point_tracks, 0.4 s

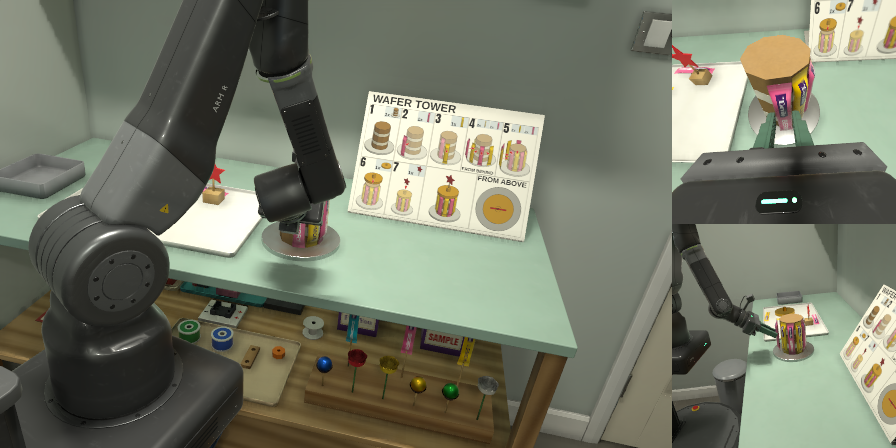R -73 -16 1024, 5 14 99, 99 13 -7, 23. Base. Camera 561, 9 -88 -46
0: (289.5, 204.3, 0.905)
1: (287.0, 213.5, 1.025)
2: (308.7, 216.5, 1.022)
base: (0.000, 0.000, 0.000)

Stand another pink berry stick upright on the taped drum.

0: (288.0, 204.4, 0.909)
1: (287.6, 213.9, 1.029)
2: (306.6, 216.6, 1.026)
